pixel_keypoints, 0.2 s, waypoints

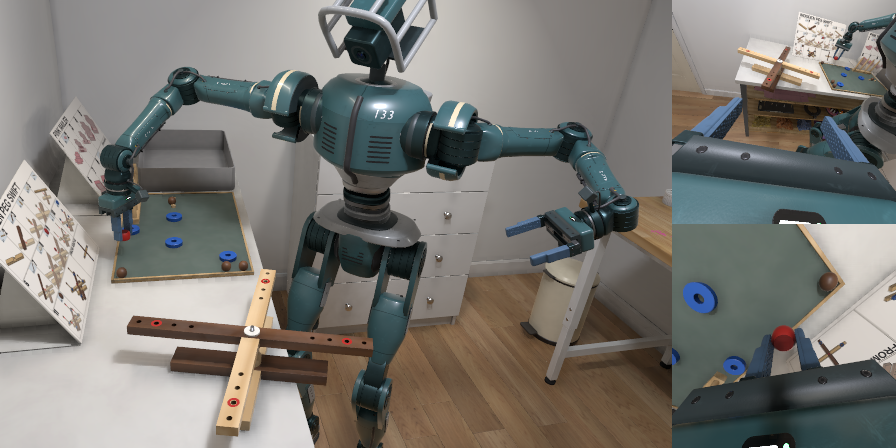R -563 24 1441, -10 89 44, -30 39 -87, 31. L 385 43 1117, -95 31 2, -12 -45 88, 110. Base. Camera 796, 10 -89 -44

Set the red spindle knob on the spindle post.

R285450498291510489287515507 L741503500 B500500500
